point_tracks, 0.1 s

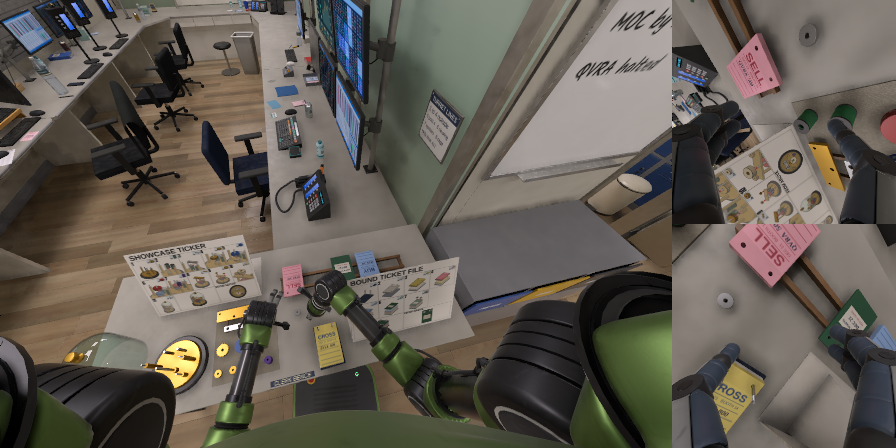R -68 290 863, -8 22 97, 49 -84 23, 98, tips 0 -58 145, 12 57 147, -12 57 147. L -240 318 857, -3 -2 100, -34 94 1, 98, tips 0 59 146, 12 -57 147, -12 -57 147. Base. Camera 989, 0 -59 -81
0: (317.6, 302.2, 0.747)
1: (309.6, 312.6, 0.850)
2: (325.0, 284.4, 0.877)
3: (0.000, -0.058, 0.145)
4: (0.012, 0.057, 0.147)
5: (-0.012, 0.057, 0.147)
10: (263.0, 320.6, 0.737)
11: (267.0, 320.7, 0.857)
12: (277.4, 291.8, 0.856)
13: (0.000, 0.059, 0.146)
14: (0.012, -0.057, 0.147)
15: (-0.012, -0.057, 0.147)
base: (0.000, 0.000, 0.000)

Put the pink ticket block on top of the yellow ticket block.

0: (319.9, 280.8, 0.787)
1: (316.3, 295.3, 0.889)
2: (320.1, 265.2, 0.917)
3: (0.000, -0.059, 0.145)
4: (0.012, 0.057, 0.146)
5: (-0.012, 0.058, 0.146)
10: (271.4, 304.9, 0.771)
11: (269.7, 305.4, 0.890)
12: (291.0, 284.4, 0.892)
15: (-0.012, -0.058, 0.147)
